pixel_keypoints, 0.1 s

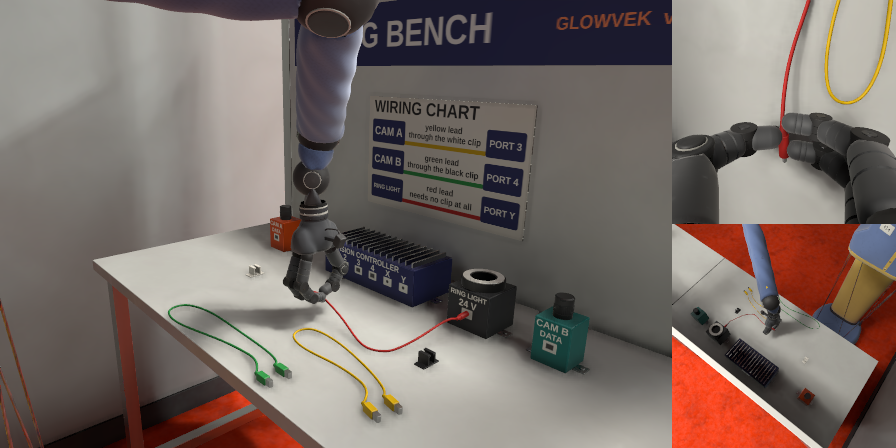R -36 159 1156, 5 96 26, -76 21 -61, 2, tips 0 -14 158, 15 7 161, -15 14 160. Base. Camera 518, 1 -96 -28

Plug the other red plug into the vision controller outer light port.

R498522502502600500496601507t500516490i500484489m500485492 B500500500
